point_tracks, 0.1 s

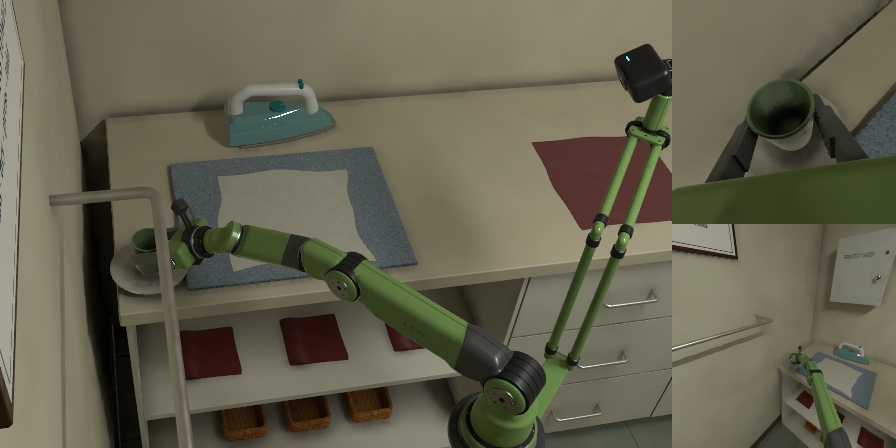R -391 48 1852, -85 8 53, 37 -62 69, 63. Camera 1417, 7 -72 -69
0: (189.1, 242.4, 1.789)
1: (134.1, 259.7, 1.823)
2: (155.0, 233.6, 1.881)

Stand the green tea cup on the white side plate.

0: (189.2, 244.8, 1.793)
1: (135.5, 260.4, 1.831)
2: (154.1, 237.3, 1.882)
